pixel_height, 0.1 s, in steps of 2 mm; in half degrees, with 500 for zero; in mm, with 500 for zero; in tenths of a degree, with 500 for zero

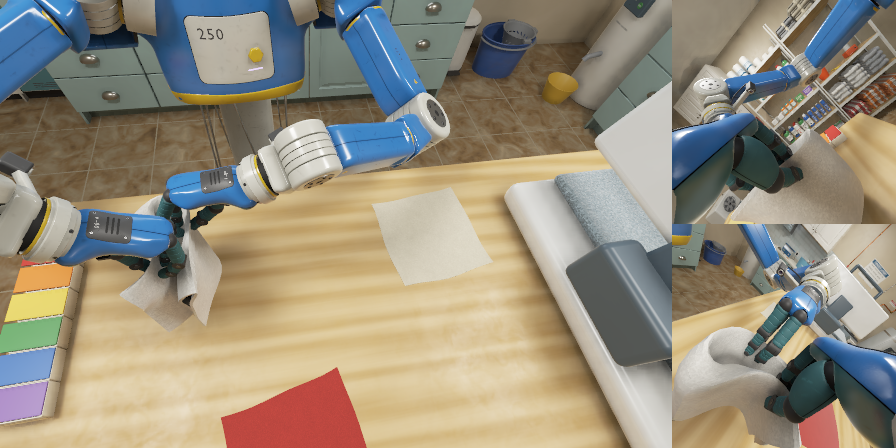R -207 453 200, 0 100 0, 98 0 20, 5, tips 17 25 124, 21 45 124, 4 45 124. L -196 454 265, -47 87 -13, 84 49 24, 4, tips 19 -31 125, 22 -51 126, 4 -50 125. Base. Camera 1532, 6 85 52, 100 -7 0

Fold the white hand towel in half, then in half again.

R170264536499496503495t498506498i499495498m500498499 L182226536500504502496t497489497i499509497m500503498
